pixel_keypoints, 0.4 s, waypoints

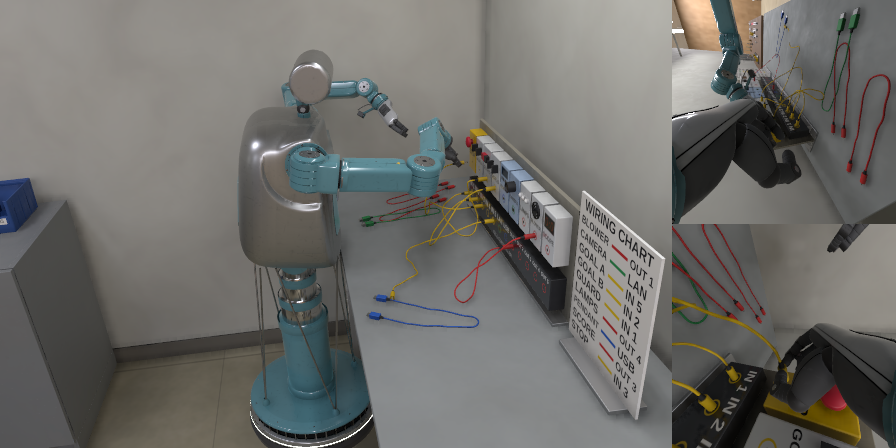R 409 -197 2017, 71 61 36, -9 -43 90, 2, tips 18 34 106, 19 58 108, 7 45 62. L 254 -320 2184, 73 59 35, -8 -43 90, 11, tips 18 -28 106, 17 -66 108, 7 -43 74. Base. Camera 921, -9 -89 -44

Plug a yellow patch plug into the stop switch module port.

R603372500627409503626408498t501506497i501493496m500500499 L546333500568363502570369498t500500500i500500500m500500500 B500500500
